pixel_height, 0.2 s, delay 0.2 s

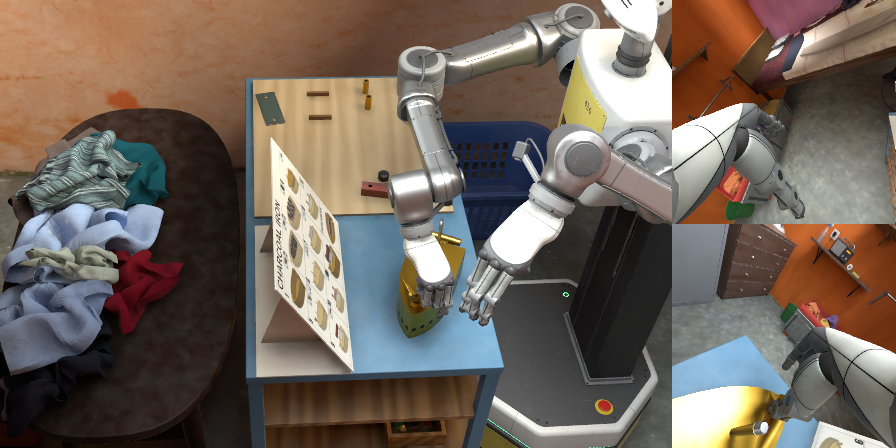R 236 1332 1122, 0 100 0, 41 0 -91, 34, tips 13 15 134, 16 84 135, 7 47 80, -11 43 71. L 271 979 854, 0 100 0, 72 0 70, 104, tips 9 10 133, 25 -112 135, 7 -113 135, -11 -113 131. Base. Camera 1446, 2 71 71, 100 -3 0

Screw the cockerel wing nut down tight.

R435308114500500500495t501505499m500500500r500500500 L496286467 B500500500
